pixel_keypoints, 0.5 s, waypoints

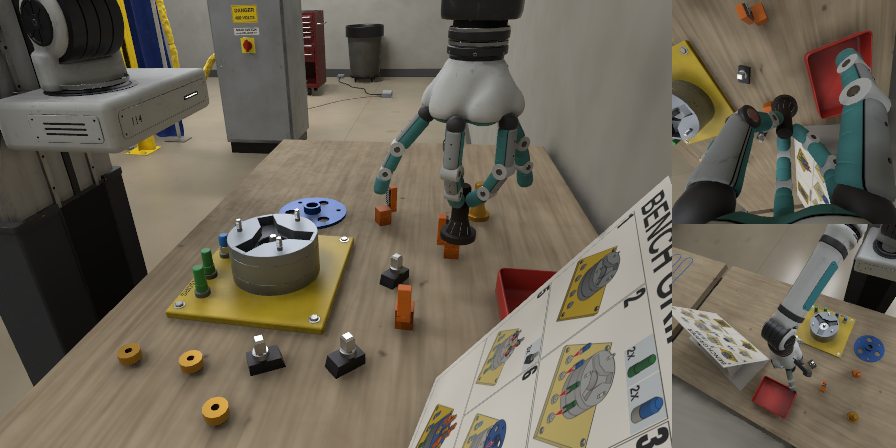R 147 -39 536, 2 89 46, 8 46 -89, 14, tips 0 -15 146, 89 -29 145, 9 13 146, -9 12 146, -90 -29 145. Base. Camera 392, -4 -89 -46

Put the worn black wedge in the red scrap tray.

R727343463702494455710506478t500520488i501500500m489485489r511484489l500500500
